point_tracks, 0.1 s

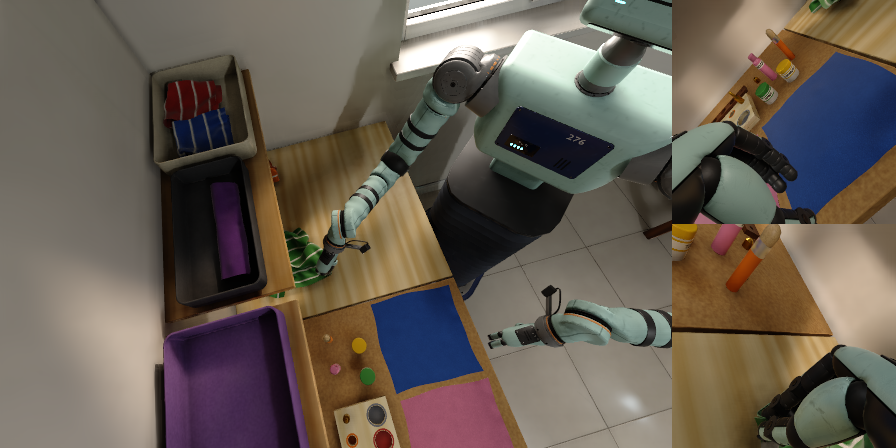R -23 144 925, 7 39 92, -68 69 -25, 0, tips 13 30 106, 17 41 105, 3 41 106. L 415 284 757, 7 40 91, 95 -30 6, 25, tips 13 -20 104, 18 -58 105, 3 -58 105. Base. Camera 955, -7 -40 -92
0: (323.5, 258.7, 0.815)
1: (329.6, 267.4, 0.928)
2: (325.2, 272.1, 0.923)
3: (0.013, 0.030, 0.106)
4: (0.017, 0.041, 0.105)
5: (0.003, 0.041, 0.106)
10: (523.7, 332.3, 0.647)
11: (507.8, 332.4, 0.758)
12: (491.3, 338.3, 0.755)
13: (0.013, -0.020, 0.104)
14: (0.018, -0.058, 0.105)
15: (0.003, -0.058, 0.105)
base: (0.000, 0.000, 0.000)

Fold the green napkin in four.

0: (332.0, 261.4, 0.814)
1: (337.7, 269.5, 0.926)
2: (333.1, 274.0, 0.922)
3: (0.014, 0.045, 0.101)
4: (0.017, 0.032, 0.101)
5: (0.004, 0.035, 0.103)
10: (523.6, 332.2, 0.647)
11: (507.8, 332.4, 0.758)
12: (491.2, 338.2, 0.755)
13: (0.013, -0.021, 0.105)
14: (0.017, -0.058, 0.106)
